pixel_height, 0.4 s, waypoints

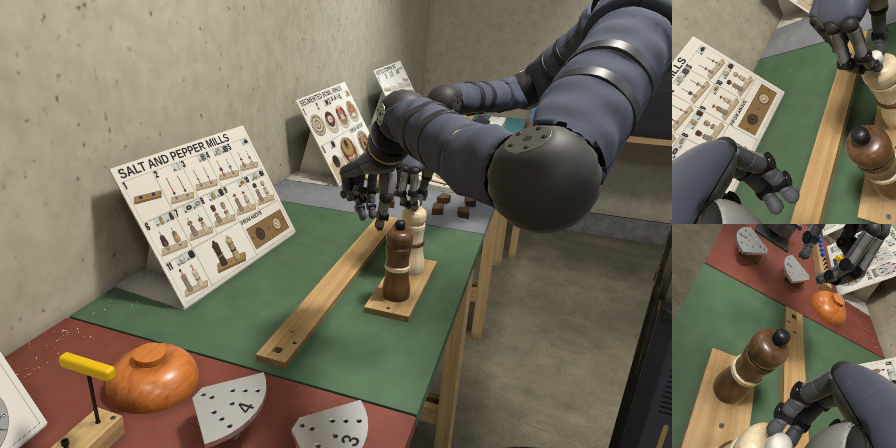R 173 405 1068, 0 100 0, -66 0 -75, 11, tips 14 35 123, 23 61 125, 6 60 124, -10 41 61, -21 40 55. L 70 354 861, 0 100 0, 39 0 -92, 31, tips 15 -24 125, 24 -69 125, 6 -70 125, -10 -41 66, -22 -39 60. Base. Camera 579, 1 39 92, 100 -2 0

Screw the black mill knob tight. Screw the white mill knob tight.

R415202173500556500489t506521492i499492498m500490496r500500499l500501499 L373216225500500500499t500500500i500500500m500500500r500500500l500500500 B500500500
